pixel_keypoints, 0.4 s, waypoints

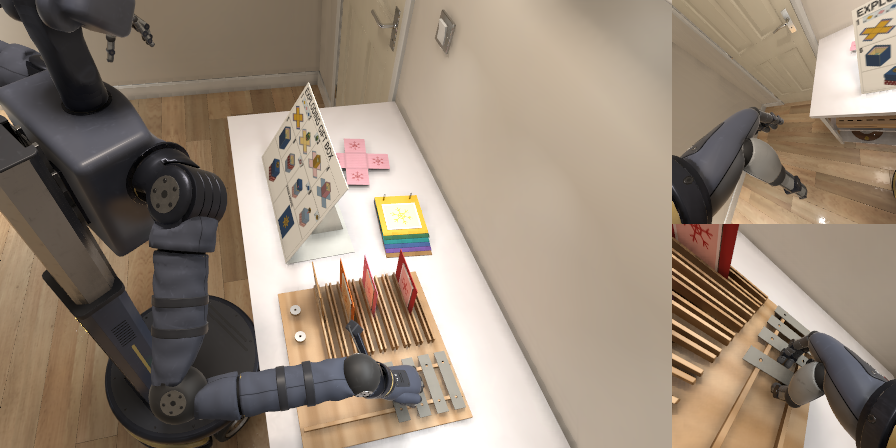R 129 363 974, -6 63 78, 97 -15 19, 31, tips 15 24 124, 23 70 125, 6 70 125, -10 40 66, -21 39 59. L -541 -460 1176, -6 63 78, -66 56 -50, 96, tips 15 12 123, 21 -106 124, 4 -106 125, -13 -107 122, -28 -104 102. Base. Camera 1002, 6 -63 -78

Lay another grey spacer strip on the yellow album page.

R567716500549749501567743499t500505500i500495500m500494500r500500500l500500500 L281170500 B500500500
